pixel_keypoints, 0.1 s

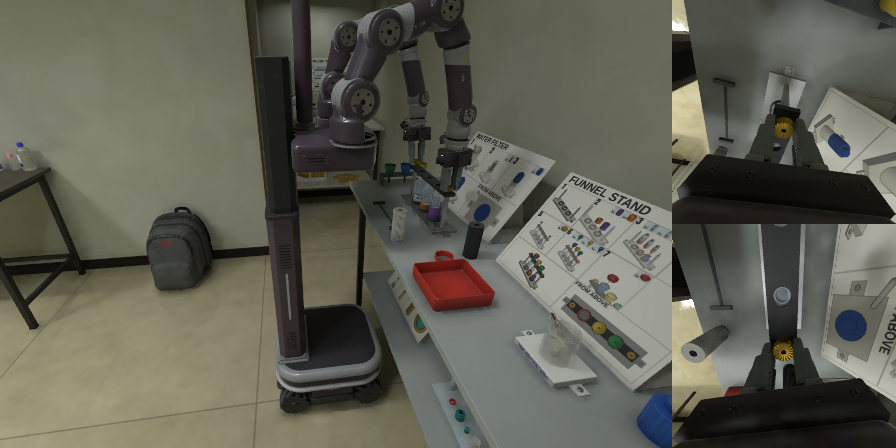R 363 -120 1040, 0 89 46, 95 -14 28, 27. L 318 -256 1287, 4 95 30, 97 -11 20, 27. Base. Camera 533, 0 -89 -46

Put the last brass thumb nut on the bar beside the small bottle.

R618388501606445502616443500 L580357502582404502574405503
